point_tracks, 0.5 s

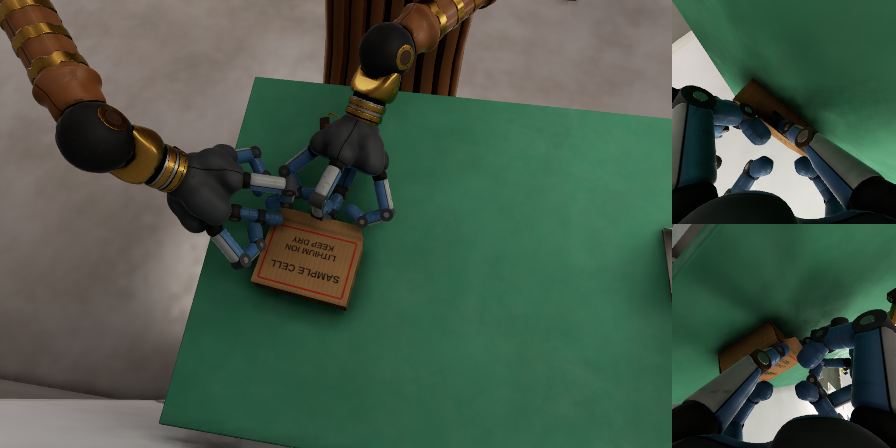R -99 -11 706, 64 32 70, 77 -25 -59, 17, tips 0 -2 180, 34 0 133, 0 35 132, -34 0 132. L -19 0 726, -33 90 29, 28 -20 94, 15, tips 0 1 179, 34 0 132, 0 -34 132, -34 0 132. Base. Camera 708, -3 -38 -93
0: (211.9, 188.7, 0.622)
1: (266.2, 219.3, 0.717)
2: (281.8, 213.3, 0.695)
3: (0.000, -0.002, 0.180)
4: (0.034, 0.000, 0.133)
5: (0.000, 0.035, 0.132)
6: (-0.034, 0.000, 0.132)
10: (348.1, 154.9, 0.691)
11: (326.7, 220.6, 0.742)
12: (320.3, 224.9, 0.710)
13: (0.000, 0.001, 0.179)
14: (0.034, 0.000, 0.132)
15: (0.000, -0.034, 0.132)
16: (-0.034, 0.000, 0.132)
base: (0.000, 0.000, 0.000)

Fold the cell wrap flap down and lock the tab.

0: (215.7, 182.7, 0.626)
1: (268.6, 214.0, 0.722)
2: (285.4, 207.4, 0.698)
3: (0.000, -0.005, 0.181)
4: (0.034, 0.000, 0.132)
6: (-0.034, 0.000, 0.133)
10: (348.2, 154.7, 0.690)
11: (325.6, 221.5, 0.734)
12: (321.8, 224.0, 0.715)
13: (0.000, -0.007, 0.174)
14: (0.035, 0.000, 0.132)
